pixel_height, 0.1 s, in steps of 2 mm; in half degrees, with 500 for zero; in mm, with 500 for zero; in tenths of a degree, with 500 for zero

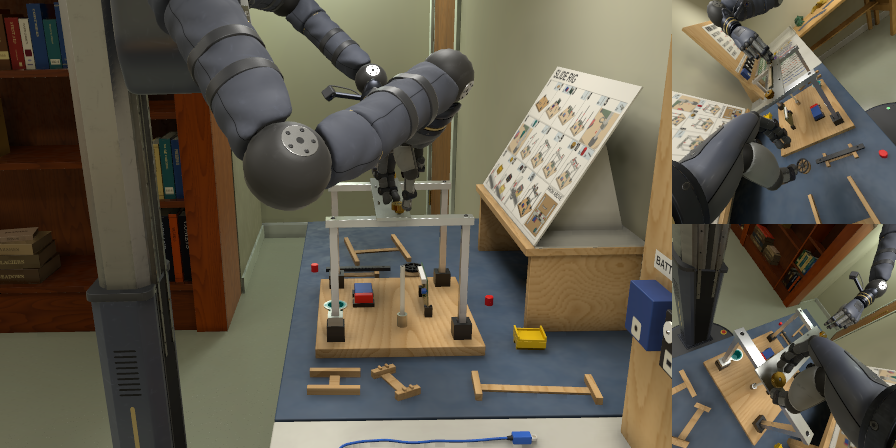R 93 278 996, 1 100 0, -42 0 91, 32, tips 15 23 124, 23 70 126, 6 70 126, -10 40 66, -21 39 60. L 82 320 1374, 2 99 -14, -16 14 98, 33, tips 15 -23 124, 23 -70 125, 6 -71 125, -10 -40 66, -22 -39 59. Base. Camera 1362, -1 30 95, 100 2 0

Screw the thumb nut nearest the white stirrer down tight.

R397197543500457500501t500500500i500500500m500500500r500500500l500500500 L377169521500500500501t500499500i500501500m500500500r500500500l500500499 B500500500
